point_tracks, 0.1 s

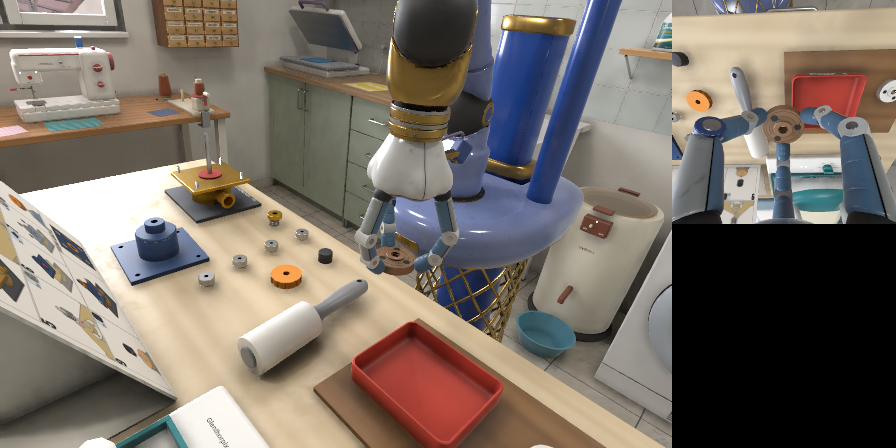R 72 37 488, -7 87 48, 17 49 -86, 43, tips 0 -30 146, 26 14 146, -26 14 146. Base. Camera 410, 6 -88 -48
0: (410.6, 159.2, 0.430)
1: (387.6, 240.2, 0.515)
2: (403.3, 269.3, 0.461)
3: (0.000, -0.030, 0.146)
4: (0.026, 0.014, 0.146)
5: (-0.026, 0.014, 0.146)
base: (0.000, 0.000, 0.000)

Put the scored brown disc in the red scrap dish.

0: (445.0, 181.0, 0.404)
1: (416.8, 266.6, 0.482)
2: (433.3, 292.1, 0.440)
3: (0.000, -0.020, 0.142)
4: (0.014, 0.006, 0.141)
5: (-0.014, 0.006, 0.142)
